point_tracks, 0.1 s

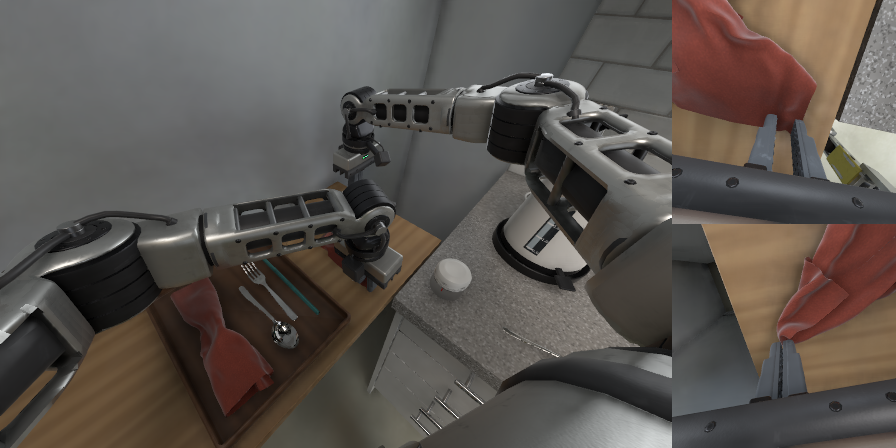R 48 -86 640, 0 71 71, -70 51 -51, 1. L 60 113 493, 9 64 76, 72 49 -50, 17. Base. Head -22 45. Camera 442, 0 -71 -71
0: (356.4, 146.4, 0.556)
1: (356.2, 187.8, 0.646)
2: (350.8, 191.4, 0.635)
10: (365.5, 245.2, 0.401)
11: (372.8, 285.7, 0.484)
12: (358.2, 274.4, 0.502)
base: (0.000, 0.000, 0.000)
head: (-0.384, 0.785)

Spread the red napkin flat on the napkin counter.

0: (356.4, 146.3, 0.556)
1: (356.3, 187.7, 0.646)
2: (350.8, 191.4, 0.635)
10: (364.7, 245.6, 0.405)
11: (371.5, 285.5, 0.487)
12: (358.1, 275.1, 0.504)
head: (-0.383, 0.785)
